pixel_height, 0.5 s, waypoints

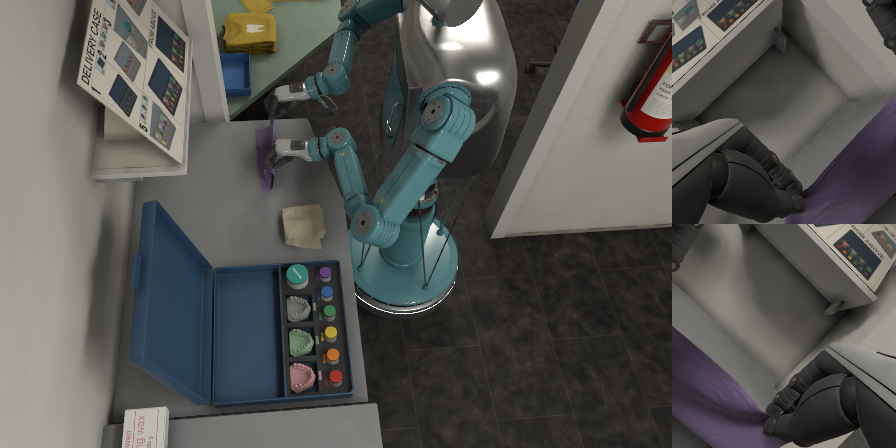R -138 1371 1261, -51 86 -6, -85 -51 -10, 0, tips 15 38 125, 21 51 126, 4 51 126. L -128 1371 1076, -51 86 1, 86 51 -1, 0, tips 14 -37 126, 21 -51 126, 4 -51 125. Base. Camera 1454, 3 84 54, 100 -4 0

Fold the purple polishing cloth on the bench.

R281120057499500503500t502513496i499490496m500495498 L281168057499500503500t501486496i500508497m500504498 B500500500
